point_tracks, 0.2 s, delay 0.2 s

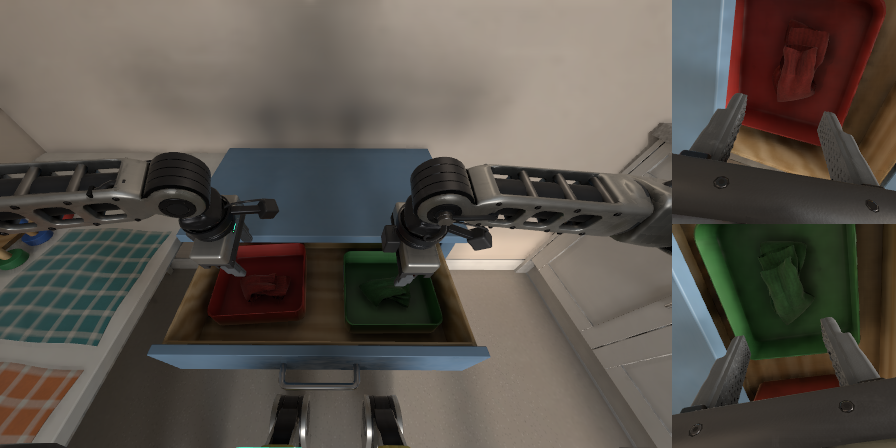R 119 75 440, 0 54 84, 0 84 -54, 62. L -184 59 450, 0 50 87, 1 87 -50, 62. Base. Head 0 48. Camera 557, 0 -67 -74
0: (415.8, 230.0, 0.339)
1: (394.1, 243.2, 0.462)
2: (400.2, 283.0, 0.417)
10: (213.7, 222.6, 0.346)
11: (237.2, 273.3, 0.430)
12: (245.5, 234.3, 0.471)
base: (0.000, 0.000, 0.000)
head: (0.006, 0.836)

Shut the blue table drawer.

0: (384.1, 265.0, 0.297)
1: (370.1, 277.7, 0.412)
2: (373.2, 312.1, 0.378)
10: (173.2, 207.1, 0.330)
11: (204.2, 268.1, 0.404)
12: (214.5, 229.5, 0.452)
head: (0.007, 0.836)
